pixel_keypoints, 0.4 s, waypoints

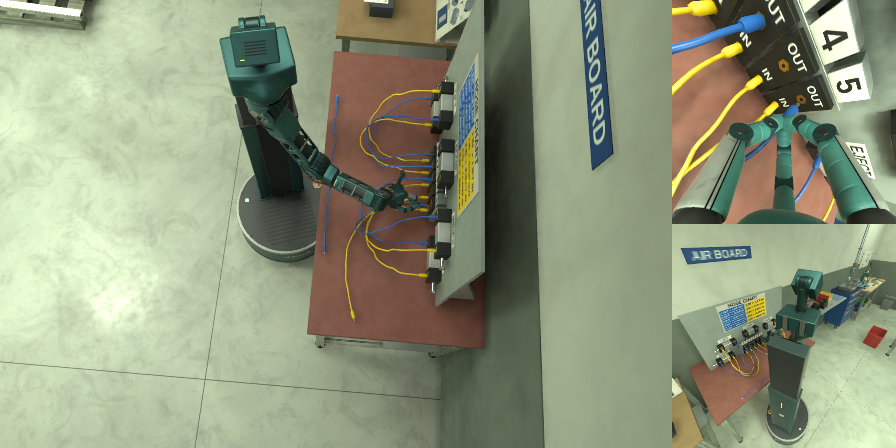R 317 -83 2141, 77 23 59, 26 73 -64, 0, tips 0 -9 154, 5 3 153, -9 5 154. Base. Camera 2122, 3 -30 -95

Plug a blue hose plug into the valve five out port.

R559456499579465500580470500t500510495i492496495m510494494 B500500500
